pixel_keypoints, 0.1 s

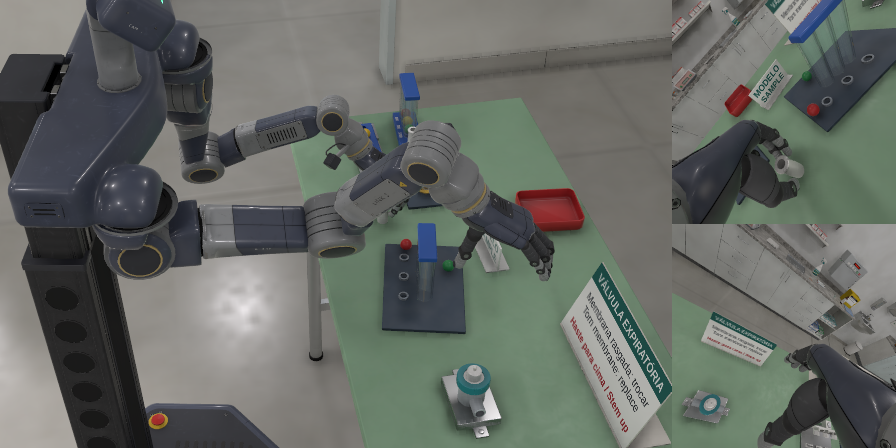R 240 55 1415, 1 75 66, 100 1 -2, 96, tips 15 -12 123, 21 106 124, 4 106 125, -13 107 122, -28 104 102. L 100 -37 2075, 1 75 67, -96 -19 22, 31, tips 15 -23 124, 24 -69 125, 6 -69 125, -10 -40 66, -21 -39 60. Base. Camera 2204, 0 -75 -66

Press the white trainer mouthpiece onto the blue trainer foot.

R671461500 L547407500536471500555476501t500496500i500505500m500505500r500500500l500500500 B500500500
